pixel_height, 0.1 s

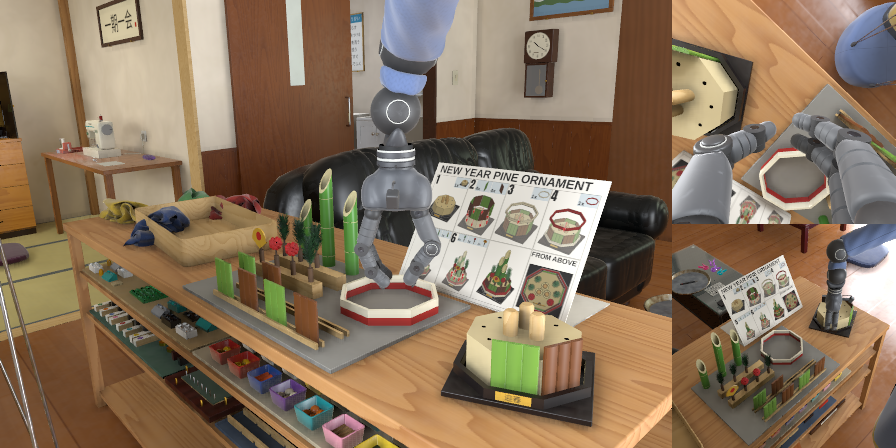R 88 315 867, 0 100 0, -97 0 23, 19, tips 0 -22 177, 15 20 178, -15 20 178. Camera 476, -1 25 97, 100 4 0

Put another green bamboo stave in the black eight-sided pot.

R377269161500534500501t500500500i500500500m500500500
